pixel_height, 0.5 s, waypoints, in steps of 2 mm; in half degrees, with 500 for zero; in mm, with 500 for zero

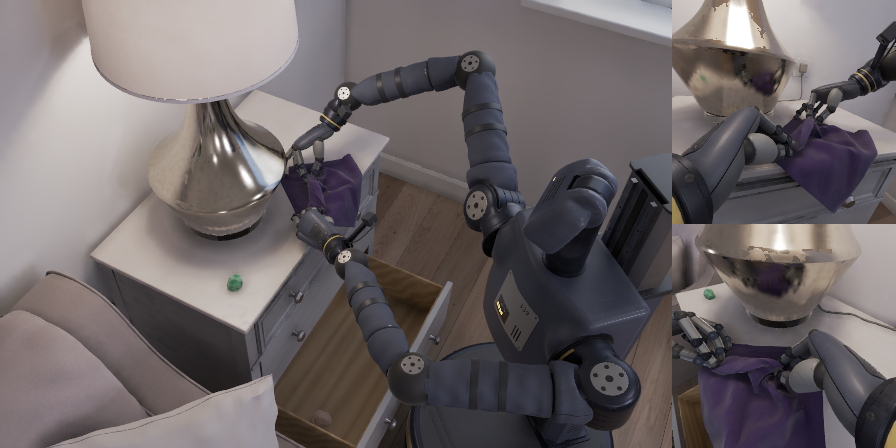R -57 1246 1251, 3 84 -55, -100 -1 -8, 0, tips 19 44 123, 26 53 127, 5 44 123, -13 114 119, -24 66 109. L -31 1249 1131, 4 58 81, 85 41 -34, 0, tips 14 -42 126, 25 -48 125, 6 -52 128, -13 -73 122, -22 -42 51. Camera 2007, 1 75 66, 100 -1 0

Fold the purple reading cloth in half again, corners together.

R309180375498500495500t501528485i492480491m499490493r495487504l493503501 L319210384500501500500t506462481i493517491m498522486r500500499l500501500
